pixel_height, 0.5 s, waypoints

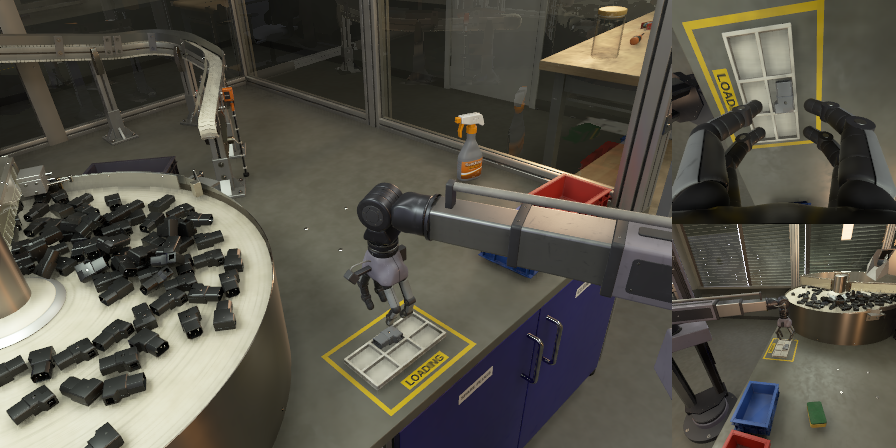R 41 729 812, 0 100 0, -57 0 82, 46, tips 18 -31 146, 18 30 147, -18 31 147, -18 -31 147. Camera 830, -5 53 84, 100 9 0

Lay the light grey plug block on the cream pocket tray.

R385292141500500500501i500500500m500499500r500500500
